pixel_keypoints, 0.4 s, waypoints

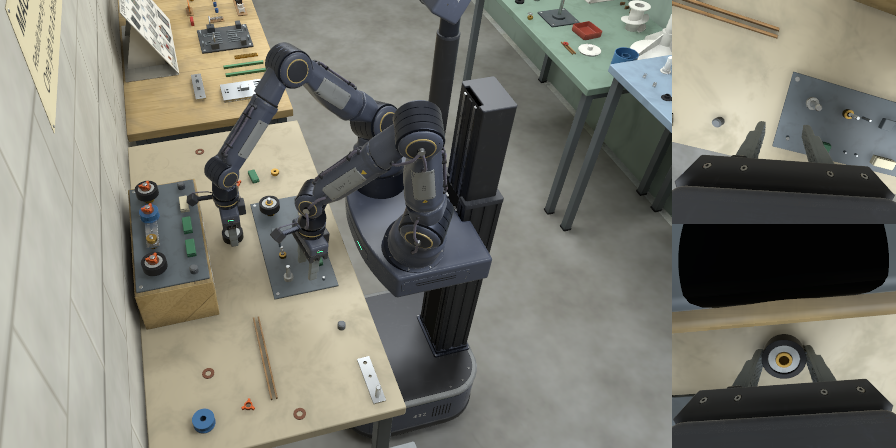R -286 26 1772, 0 70 72, -26 -69 67, 57. L -71 105 1586, -9 73 68, -44 -64 63, 52. Camera 1304, 0 -70 -71

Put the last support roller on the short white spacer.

R407462454413525457409498455 L491545469478585467500609473
